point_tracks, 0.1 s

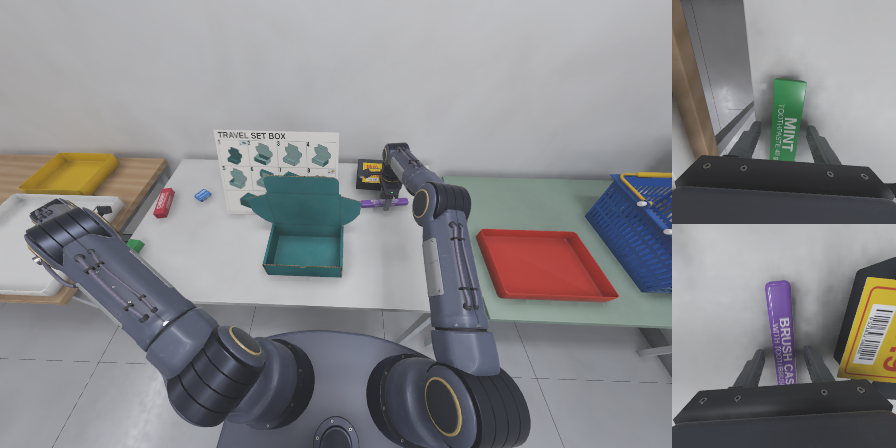R 191 -89 923, 0 59 80, -8 -80 59, 56. L -701 112 772, 0 60 80, 99 11 -8, 65. Base. Camera 710, 0 -59 -80
0: (389.2, 177.6, 0.827)
1: (385.6, 207.8, 0.901)
2: (381.7, 193.5, 0.946)
10: (91.3, 237.1, 0.676)
11: (133.6, 258.8, 0.768)
12: (109.8, 255.6, 0.775)
base: (0.000, 0.000, 0.000)

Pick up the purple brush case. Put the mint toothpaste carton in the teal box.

0: (389.1, 178.2, 0.829)
1: (385.6, 208.3, 0.903)
2: (381.6, 193.9, 0.948)
10: (92.5, 237.6, 0.679)
11: (134.5, 259.1, 0.772)
12: (110.9, 256.0, 0.779)
